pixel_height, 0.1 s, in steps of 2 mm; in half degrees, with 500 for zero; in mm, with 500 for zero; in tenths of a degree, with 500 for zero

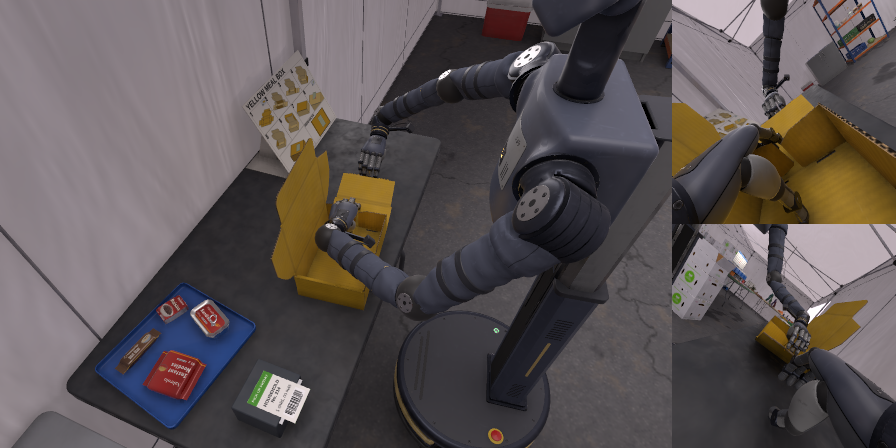R 105 966 1107, -14 86 -49, -24 -52 -82, 40, tips 15 19 124, 21 74 126, 4 74 125, -13 75 122, -28 78 109. L 24 961 889, 13 89 43, -26 45 -86, 91, tips 15 9 123, 21 -99 125, 4 -94 126, -13 -97 124, -28 -101 104. Base. Camera 1759, -2 73 68, 100 3 0

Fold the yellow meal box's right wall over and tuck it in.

R373176397500500500499t500500500i500500500m500500500r500500500l500500500 L352223397500500499489t500499501i500507501m500513499r500511500l499501502 B500500500
